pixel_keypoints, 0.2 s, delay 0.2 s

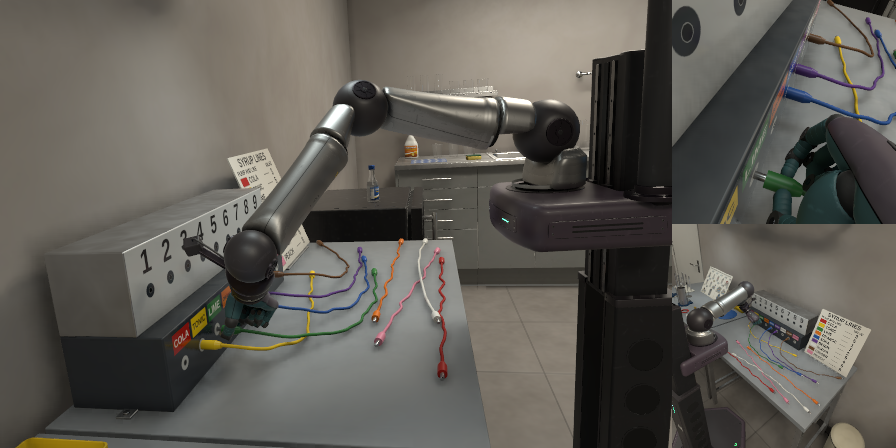R -187 199 897, -36 89 29, 23 -22 95, 3, tips 17 34 106, 19 58 108, 7 45 63, -10 42 56, -22 42 51. Base. Camera 416, -7 -97 -21

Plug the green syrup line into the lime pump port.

R410578498387664506393658500t503516491i503483490m500499500r500500500l501499501 B500500500
